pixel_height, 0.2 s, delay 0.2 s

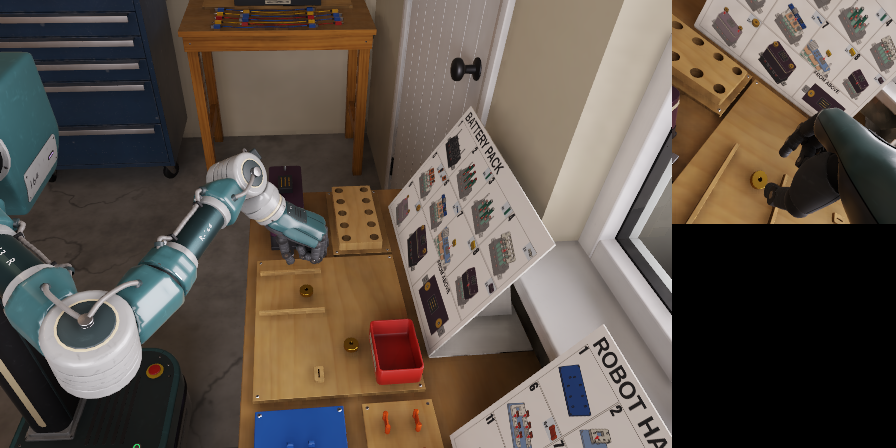R -43 667 676, -1 100 1, 100 1 10, 20, tips 15 22 124, 15 70 125, 7 44 74, -10 40 66, -21 39 59. Camera 758, 2 65 76, 100 -2 0

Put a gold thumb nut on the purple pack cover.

R305279039500500500501t500500500i500502500m500500501r500501500l500501500
